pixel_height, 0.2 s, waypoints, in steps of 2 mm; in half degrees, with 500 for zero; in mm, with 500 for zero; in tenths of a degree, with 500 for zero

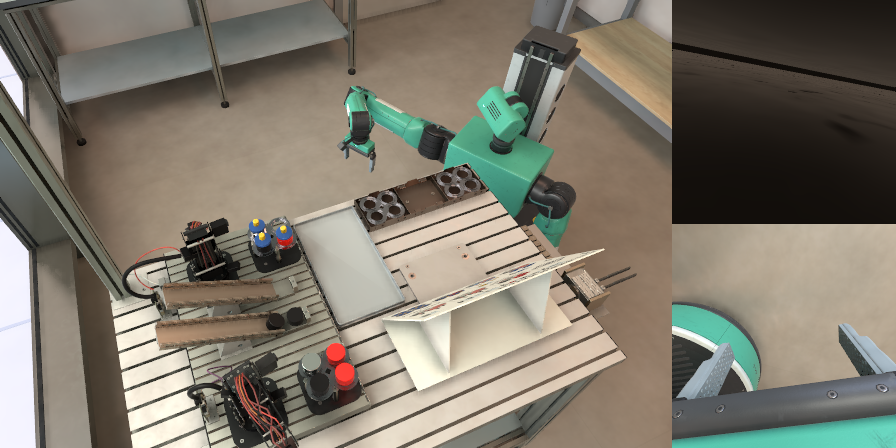R 70 1403 1422, 0 100 1, -79 -1 62, 110. L 316 1896 671, -78 20 -60, 61 1 -79, 59. Base. Camera 1926, -1 78 62, 100 1 0

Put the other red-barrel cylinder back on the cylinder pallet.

R358161261499500500500 L426395014502500497500 B500500500
